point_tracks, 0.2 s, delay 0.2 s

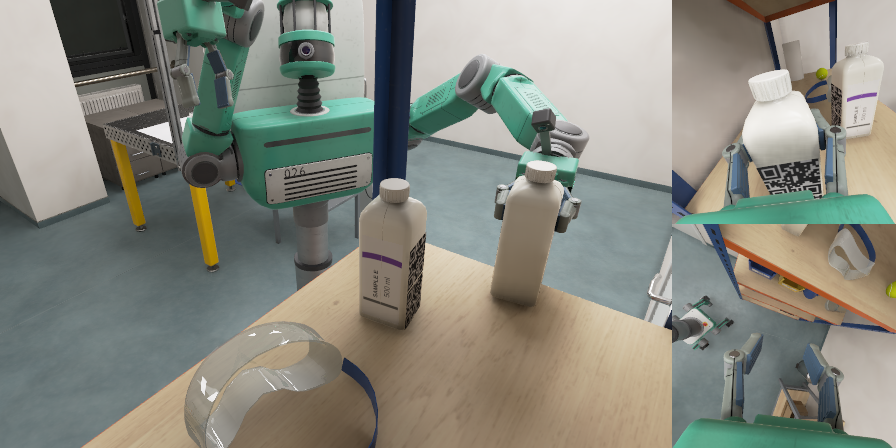R -181 -177 646, 16 98 14, -51 20 -84, 52. L 238 -12 556, -49 48 -73, -87 -23 44, 56. Base. Camera 1765, -2 -87 -49
0: (190.0, 10.1, 0.630)
1: (225.2, 99.1, 0.676)
2: (187.4, 97.6, 0.616)
10: (545.5, 173.5, 0.643)
11: (498.0, 206.7, 0.573)
12: (564.2, 220.3, 0.539)
base: (0.000, 0.000, 0.000)

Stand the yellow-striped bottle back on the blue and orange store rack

0: (190.2, 10.1, 0.630)
1: (225.4, 99.0, 0.676)
2: (187.6, 97.5, 0.616)
10: (544.6, 175.0, 0.645)
11: (487.0, 206.1, 0.580)
12: (574.9, 224.3, 0.536)
